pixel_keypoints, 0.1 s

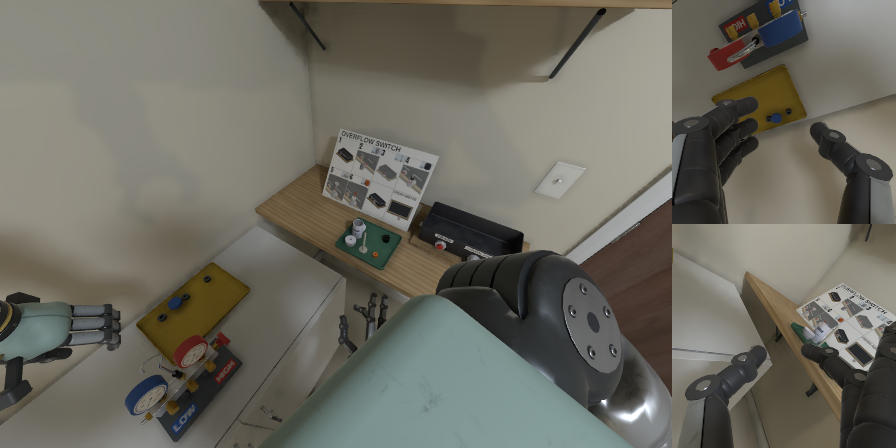R 41 252 616, -37 -67 65, 69 -67 -30, 34, tips 0 -27 145, 23 98 133, 0 25 146, -23 103 129. L -450 214 404, -9 57 82, -88 34 -33, 52, tips 0 36 145, 23 -34 147, 0 -34 147, -23 -34 147. Base. Head -40 46. Camera 758, 0 -70 -72

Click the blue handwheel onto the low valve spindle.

R534704499506644501522626497t500500500i500505495m500500500r500500500 L179659498224693496277659501t500500500i500500500m500500500r500500500 B500490443 E501500
